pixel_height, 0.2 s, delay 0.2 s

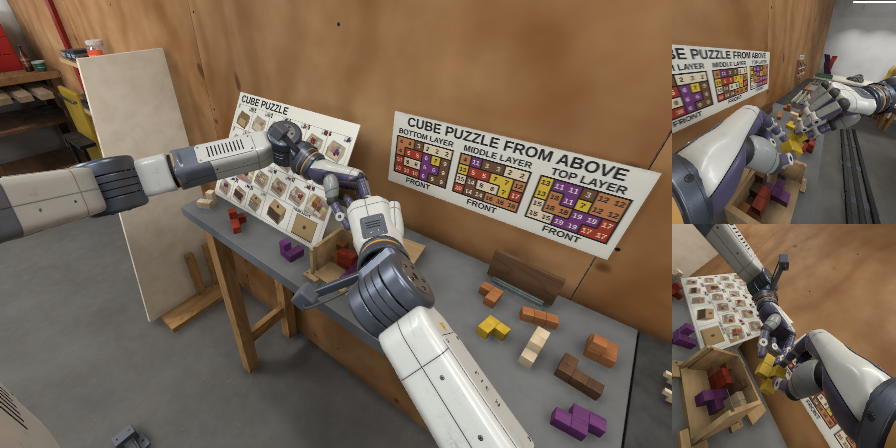R 55 348 458, 17 70 69, -21 -66 72, 7, tips 15 30 125, 15 60 126, 7 45 65, -10 42 58, -22 41 53. L 34 357 502, 21 65 -73, -96 27 -3, 6, tips 15 -32 125, 15 -64 125, 7 -43 74, -10 -40 66, -21 -39 59. Camera 516, 0 59 81, 100 0 0

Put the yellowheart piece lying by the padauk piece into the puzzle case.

R367230169500500500502t500498500i500502500m500500500r500500500l501499501 L354220159500500500494t500492498i501508499m500500495r500500494l501499496
